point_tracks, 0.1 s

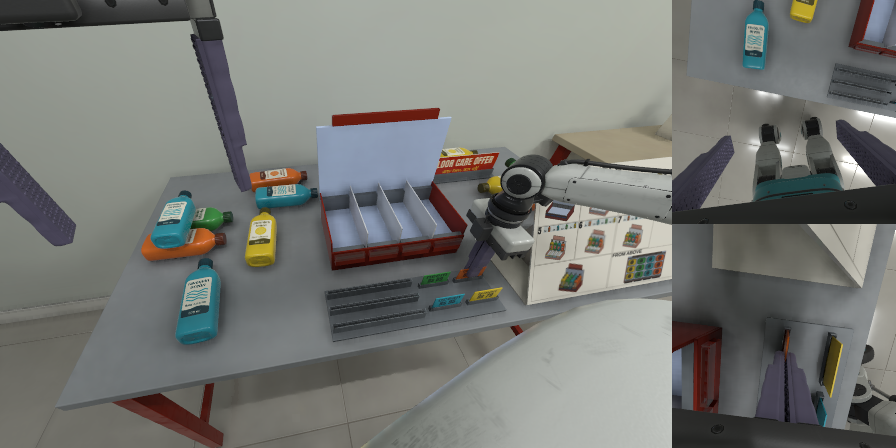R 320 109 620, 0 73 69, 16 68 -72, 1. L -151 -23 224, 0 73 68, 87 -34 37, 128. Base. Head -30 43. Camera 548, 0 -73 -68
0: (491.8, 233.4, 0.538)
1: (468.6, 265.6, 0.628)
2: (473.3, 272.7, 0.613)
10: (55.6, 18.0, 0.142)
11: (244.0, 172.3, 0.251)
12: (47.9, 225.9, 0.197)
base: (0.000, 0.000, 0.000)
head: (-0.524, 0.752)

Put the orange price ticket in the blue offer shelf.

0: (492.4, 232.9, 0.536)
1: (469.2, 265.4, 0.625)
2: (473.8, 272.2, 0.611)
10: (55.5, 18.0, 0.142)
11: (244.0, 172.3, 0.251)
12: (47.8, 226.0, 0.197)
head: (-0.525, 0.752)
